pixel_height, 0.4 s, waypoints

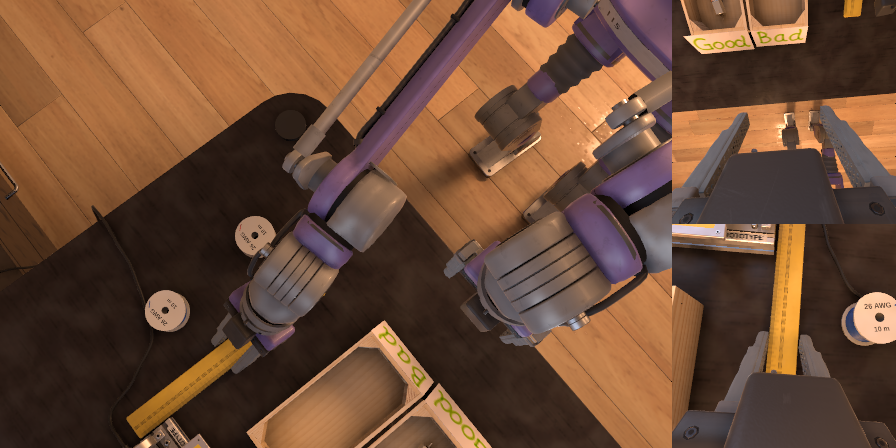R -146 949 18, -42 85 -33, -62 0 79, 34. L 153 752 67, 0 100 0, -63 0 77, 80. Camera 964, 0 98 20, 100 0 0

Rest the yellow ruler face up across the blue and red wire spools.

R230352013500500500467 L481301212
